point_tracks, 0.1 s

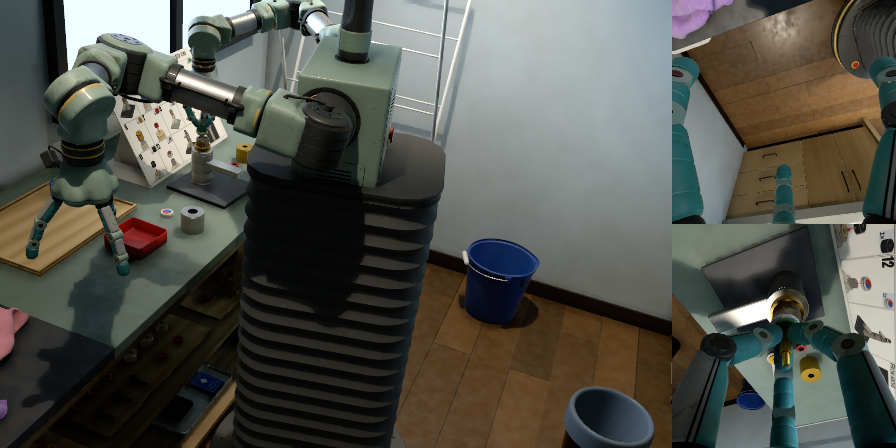R -355 -268 1982, -11 86 50, -26 -51 82, 7, tips 0 -10 146, 11 6 146, -11 6 146. L -383 33 1159, -11 86 50, 15 -48 86, 142, tips 0 82 147, 71 -41 147, -71 -41 147. Base. Camera 1786, 11 -86 -50
0: (202.2, 78.7, 1.922)
1: (201.7, 124.0, 1.971)
2: (200.5, 120.0, 1.993)
3: (0.000, -0.010, 0.146)
4: (0.011, 0.006, 0.146)
5: (-0.011, 0.006, 0.146)
10: (83.8, 175.3, 1.099)
11: (109.8, 219.5, 1.229)
12: (63.9, 272.4, 1.089)
13: (0.000, 0.082, 0.147)
14: (0.071, -0.041, 0.147)
15: (-0.071, -0.041, 0.147)
base: (0.000, 0.000, 0.000)

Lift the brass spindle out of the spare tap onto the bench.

0: (194.7, 83.5, 1.886)
1: (194.3, 129.0, 1.937)
2: (193.5, 125.9, 1.953)
3: (0.000, 0.006, 0.137)
4: (-0.008, -0.005, 0.133)
5: (0.009, -0.005, 0.133)
10: (83.6, 175.6, 1.099)
11: (109.5, 219.7, 1.229)
12: (63.7, 272.7, 1.089)
